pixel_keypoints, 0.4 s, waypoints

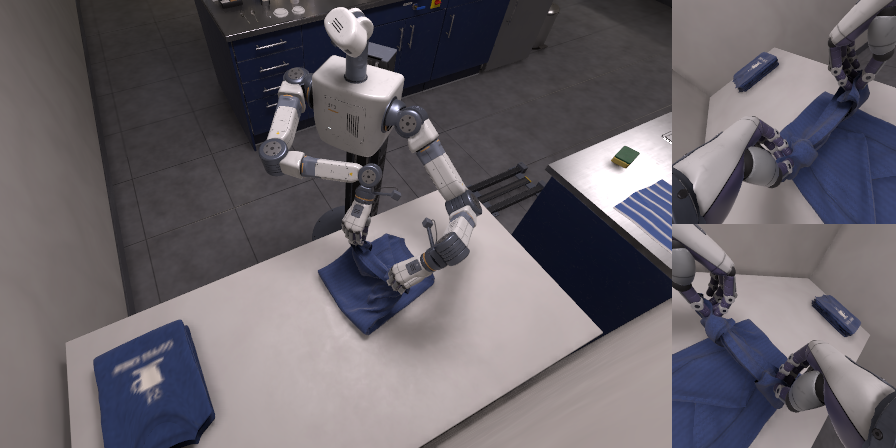R 87 51 1215, 14 66 74, -57 67 -48, 2, tips 17 40 123, 21 57 125, 4 58 124, -12 53 122, -27 55 109. L 197 170 1130, -4 47 88, 96 -24 17, 2, tips 17 -41 122, 21 -58 125, 4 -58 124, -12 -55 122, -27 -56 109. Base. Camera 1183, 0 -59 -81

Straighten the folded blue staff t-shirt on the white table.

R520486500526520498523524502t500509497i499494498m500498499r500500500l500500500 L569559500563579499559581501t500492497i500506498m500502499r500500500l500500500 B487510499
